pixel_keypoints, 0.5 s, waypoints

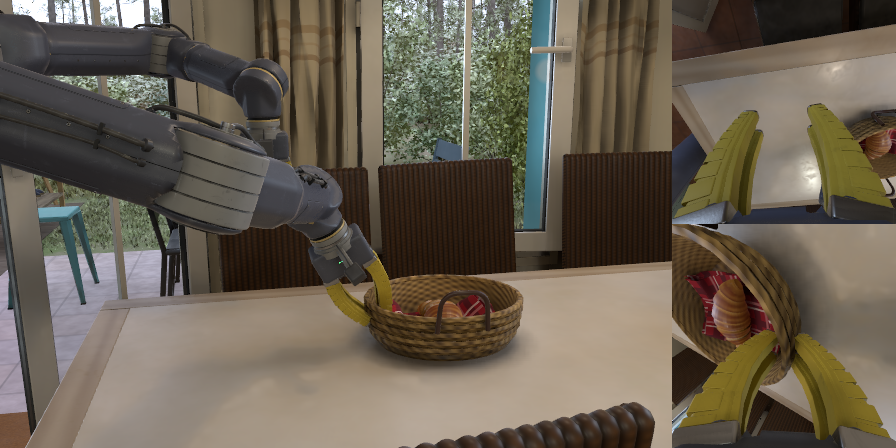R 66 148 1120, 46 79 41, -87 48 5, 15. L -133 -24 1290, 3 97 23, 99 -5 11, 60. Camera 1225, -2 -97 -22

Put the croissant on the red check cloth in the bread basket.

R565543511603617511587629511 L428389500451479500412482500
